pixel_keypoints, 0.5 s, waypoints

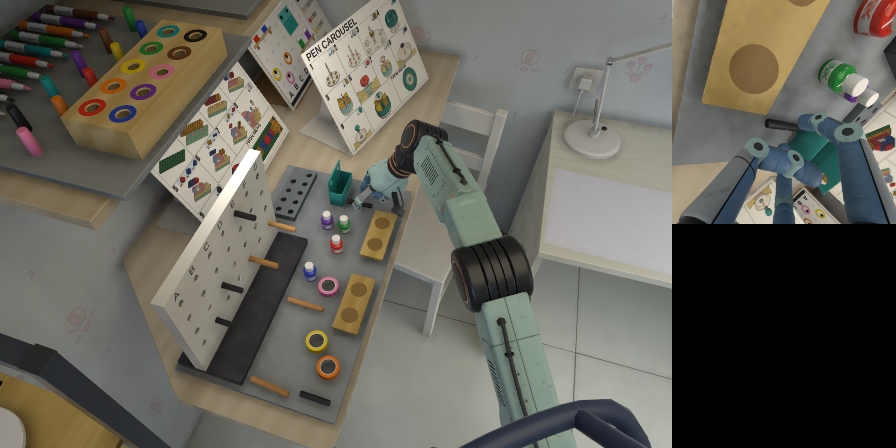R 75 -58 1188, -41 44 80, -85 -50 -16, 38, tips 0 29 102, 23 13 147, -23 13 147. Camera 938, -4 -62 -78

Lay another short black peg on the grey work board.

R514404328498459343478440342t500500499i500500500m499500500
